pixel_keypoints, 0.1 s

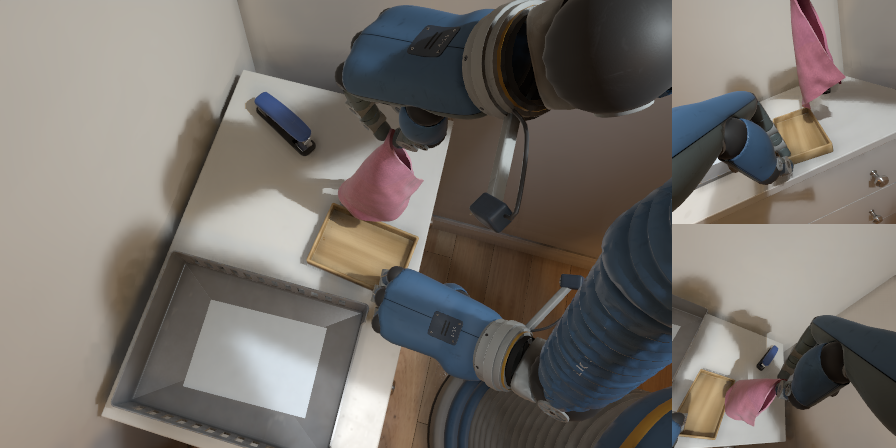R 72 -118 586, 10 20 98, -80 -57 19, 0, tips 25 63 197, 31 89 199, 11 72 102, -18 69 91. L 110 111 791, -12 1 99, 93 35 11, 0, tips 26 -62 198, 30 -88 200, 11 -72 102, -19 -69 90. Camera 817, 0 -31 -95

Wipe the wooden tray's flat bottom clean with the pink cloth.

R549326493552399493538386493t503508497i501492497m500500500r500500500 L584610500568598500557592500t501491497i501508498m500500500r500500500
